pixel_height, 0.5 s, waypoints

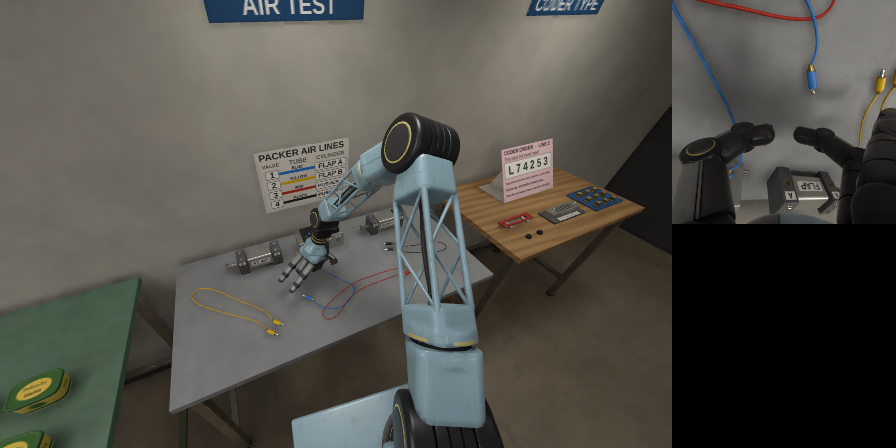R -107 845 674, -24 97 -9, -65 -23 -72, 22, tips 0 -24 158, 30 121 160, 0 22 160, -30 124 157. Base. Camera 916, 0 65 76, 100 0 0

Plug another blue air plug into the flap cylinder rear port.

R309291044516468488499t500499500i500502497m500500500r500499501 B500500500
